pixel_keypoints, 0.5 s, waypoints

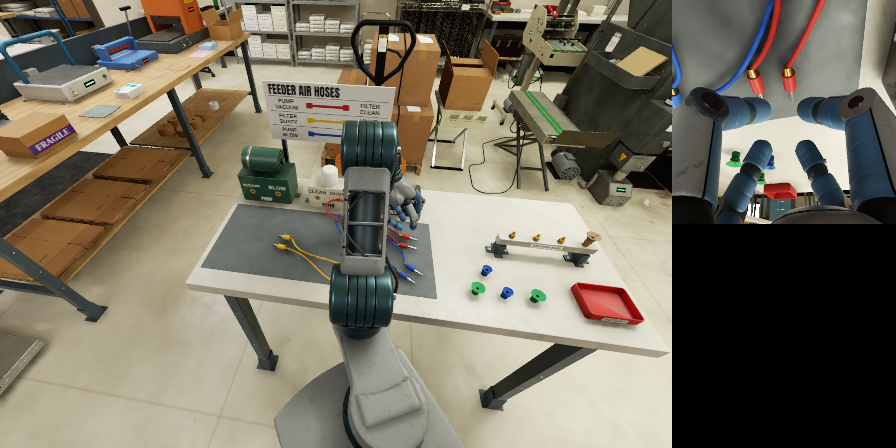R 227 -10 866, 40 76 52, 87 -49 5, 39, tips 0 -29 158, 29 0 158, 0 29 157, -29 0 158. Base. Head -27 46. Camera 706, 0 -69 -72

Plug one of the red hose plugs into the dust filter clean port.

R556455518564505513576492512t500500500i500500500m500500500r500500500
